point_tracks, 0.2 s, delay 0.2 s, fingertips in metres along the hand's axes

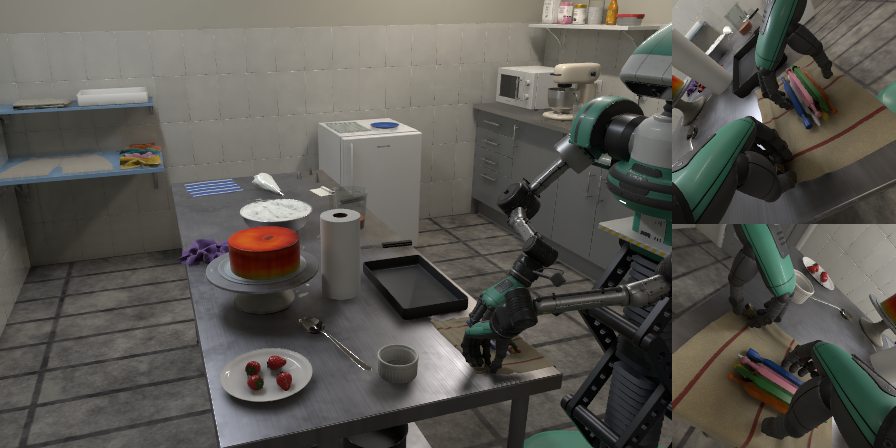R 390 264 1417, 1 94 34, -96 10 -25, 74, tips 15 3 125, 21 92 126, 4 91 125, -13 92 122, -28 93 108. L 341 311 1303, 1 94 34, 33 32 -89, 16, tips 15 -32 124, 21 -62 125, 4 -63 125, -13 -63 122, -27 -66 110. Base. Camera 1594, -1 -94 -34
0: (500.6, 287.4, 1.376)
1: (513.9, 329.5, 1.429)
2: (479.1, 335.4, 1.405)
3 thumb: (0.015, 0.003, 0.125)
4 index: (0.021, 0.092, 0.126)
5 middle: (0.004, 0.091, 0.125)
6 ring: (-0.013, 0.092, 0.122)
7 little: (-0.028, 0.093, 0.108)
10: (493.0, 315.4, 1.262)
11: (493.2, 367.7, 1.287)
12: (484.2, 359.1, 1.319)
13 thumb: (0.015, -0.032, 0.124)
14 index: (0.021, -0.062, 0.125)
15 middle: (0.004, -0.063, 0.125)
16 ring: (-0.013, -0.063, 0.122)
17 little: (-0.027, -0.066, 0.110)
base: (0.000, 0.000, 0.000)

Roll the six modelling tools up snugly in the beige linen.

0: (500.1, 287.1, 1.374)
1: (514.9, 328.9, 1.428)
2: (477.0, 335.4, 1.402)
3 thumb: (0.015, -0.002, 0.125)
4 index: (0.021, 0.095, 0.125)
5 middle: (0.004, 0.095, 0.125)
6 ring: (-0.012, 0.096, 0.122)
7 little: (-0.028, 0.096, 0.107)
10: (493.4, 313.5, 1.260)
11: (498.2, 370.2, 1.269)
12: (480.4, 353.4, 1.332)
13 thumb: (0.014, -0.012, 0.124)
14 index: (0.020, -0.079, 0.125)
15 middle: (0.003, -0.074, 0.125)
16 ring: (-0.013, -0.072, 0.122)
17 little: (-0.027, -0.075, 0.110)
